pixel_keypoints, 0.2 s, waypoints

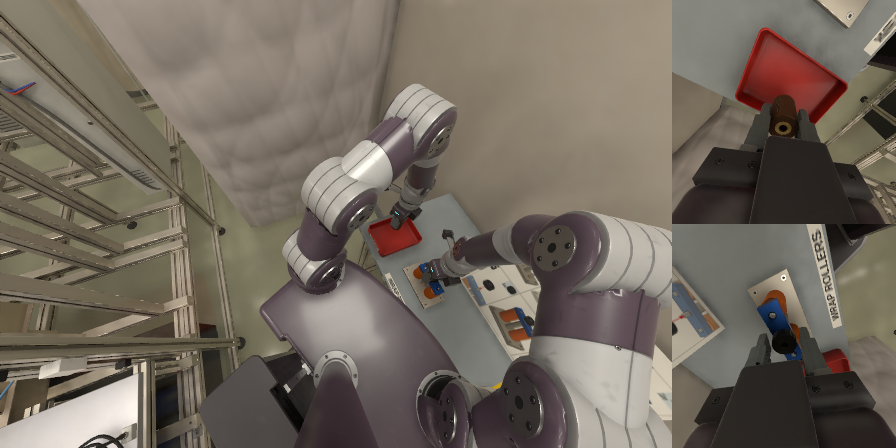R 308 167 705, 0 46 89, -99 11 -6, 43. L 224 -12 795, 0 46 89, -75 58 -30, 37. Base. Camera 1691, 0 -46 -89

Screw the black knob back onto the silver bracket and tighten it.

R613561499605573503588582496 L571466501557499502566488498 B500500500
